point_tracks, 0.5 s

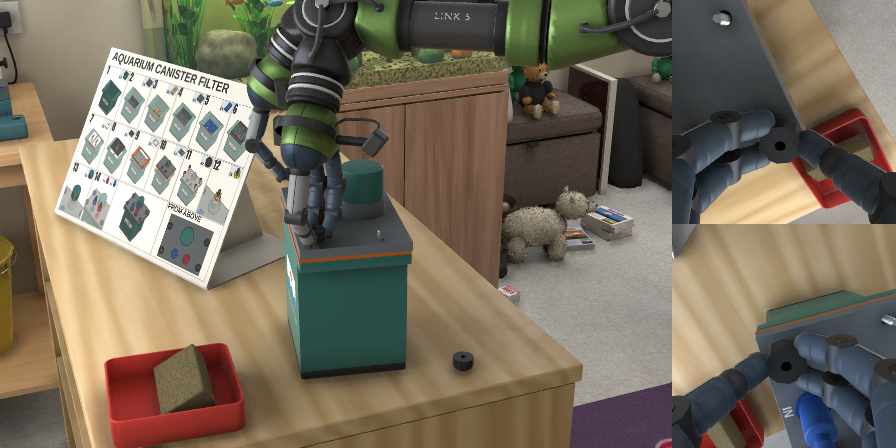R -55 -71 1292, 9 90 43, 100 -8 -4, 13, tips 0 -17 144, 12 15 146, -12 13 146. L -25 7 1139, 2 90 44, -36 42 -83, 12, tips 0 15 143, 12 -14 144, -12 -14 144. Base. Camera 672, -2 -92 -40
0: (282.1, 79.1, 1.240)
1: (279.7, 169.3, 1.292)
2: (305.4, 167.1, 1.291)
3: (0.000, -0.017, 0.144)
4: (0.012, 0.015, 0.146)
5: (-0.012, 0.013, 0.146)
10: (309.5, 130.7, 1.085)
11: (307.5, 235.5, 1.125)
12: (318.2, 223.4, 1.152)
13: (0.000, 0.015, 0.143)
14: (0.012, -0.014, 0.144)
15: (-0.012, -0.014, 0.144)
base: (0.000, 0.000, 0.000)

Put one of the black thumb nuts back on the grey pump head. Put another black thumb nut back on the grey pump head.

0: (281.5, 81.6, 1.241)
1: (284.2, 171.1, 1.293)
2: (299.6, 169.9, 1.292)
3: (0.000, 0.001, 0.137)
4: (0.012, -0.002, 0.138)
5: (-0.012, 0.001, 0.141)
10: (310.0, 131.2, 1.085)
11: (310.1, 233.7, 1.130)
12: (316.7, 226.2, 1.146)
13: (0.000, -0.018, 0.122)
14: (0.012, 0.014, 0.129)
15: (-0.012, 0.016, 0.127)
